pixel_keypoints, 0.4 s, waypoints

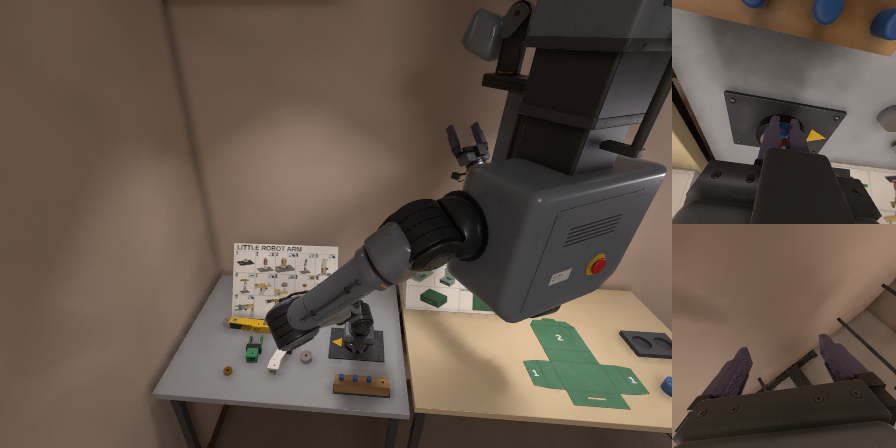R 419 -315 1119, -26 -95 18, -92 19 -35, 94. L 76 431 1180, 0 71 70, -100 -5 6, 14. Base. Camera 1017, 1 -87 -50

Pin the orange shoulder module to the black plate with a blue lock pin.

R637406500 L522653509518678508524679509 B500500500
